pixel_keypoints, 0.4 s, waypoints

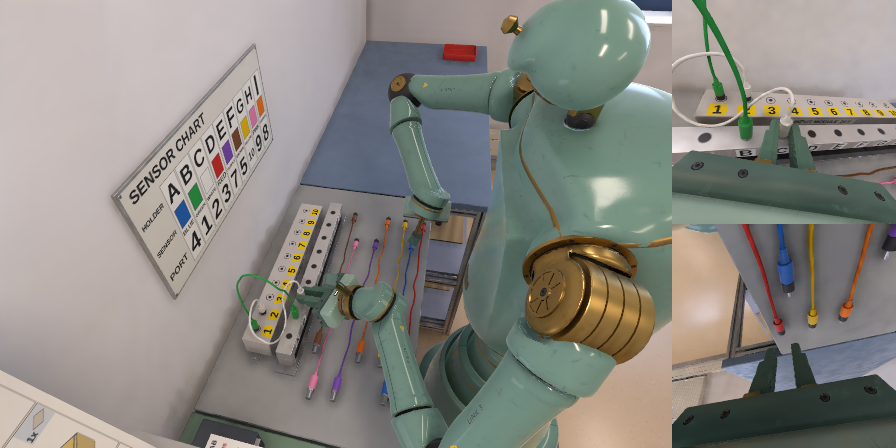R 242 -22 1087, 18 14 97, -97 -14 20, 21. L -70 160 899, -77 1 64, 48 -64 59, 14. Base. Camera 836, -5 -69 -72

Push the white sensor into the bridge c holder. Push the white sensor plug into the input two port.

R589474500 L510613500474593504463616496
